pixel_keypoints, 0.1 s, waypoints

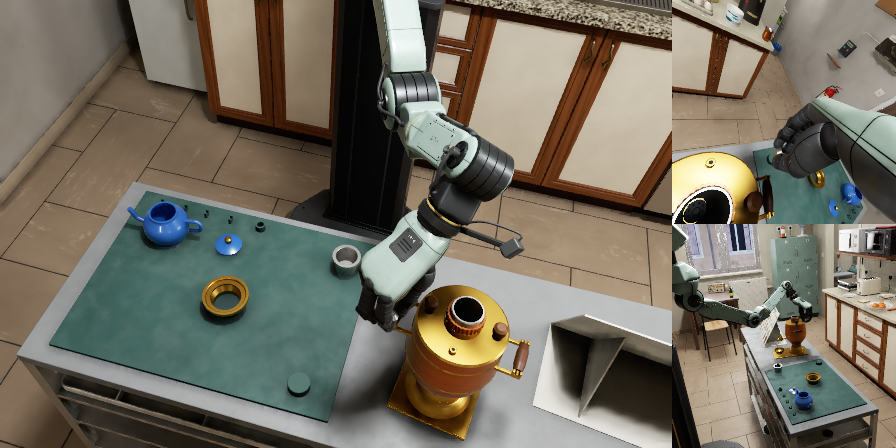R 87 134 930, -4 63 77, -84 40 -37, 9, tips 20 42 149, 31 71 151, 8 70 149, -13 51 68. Base. Camera 1093, 4 -64 -77

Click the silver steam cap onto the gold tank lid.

R610581469600647469589654474t502510497i499494498m500496498r500500500 B500500500
